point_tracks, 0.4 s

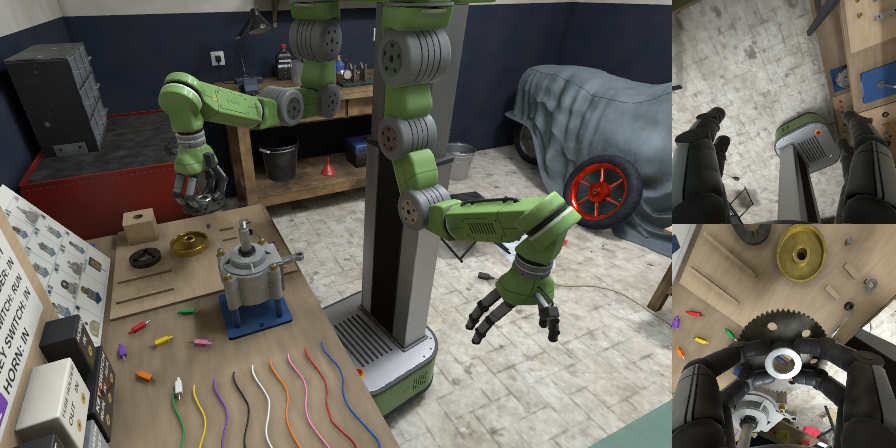R -316 -50 928, 1 85 53, 45 -47 76, 22, tips 17 -20 130, 18 18 131, -18 16 130, -18 -17 130. L 344 208 756, 1 85 52, -100 2 -2, 126, tips 18 74 147, 18 -74 147, -18 -74 147, -18 74 147. Base. Camera 645, -1 -85 -52
0: (194.1, 155.5, 0.865)
1: (197.8, 206.3, 0.912)
2: (210.1, 198.7, 0.944)
3: (0.017, -0.020, 0.130)
4: (0.018, 0.018, 0.131)
5: (-0.018, 0.016, 0.130)
6: (-0.018, -0.017, 0.130)
10: (525.5, 281.8, 0.693)
11: (473.4, 330.3, 0.754)
12: (547.0, 328.0, 0.757)
13: (0.018, 0.074, 0.147)
14: (0.018, -0.074, 0.147)
15: (-0.018, -0.074, 0.147)
16: (-0.018, 0.074, 0.147)
base: (0.000, 0.000, 0.000)

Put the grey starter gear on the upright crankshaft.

0: (208.0, 148.0, 0.778)
1: (213.9, 203.1, 0.831)
2: (222.3, 197.8, 0.852)
3: (0.018, -0.003, 0.119)
4: (0.018, -0.008, 0.114)
5: (-0.018, -0.008, 0.114)
6: (-0.018, 0.006, 0.114)
10: (525.6, 281.7, 0.694)
11: (473.5, 330.2, 0.754)
12: (547.1, 328.0, 0.758)
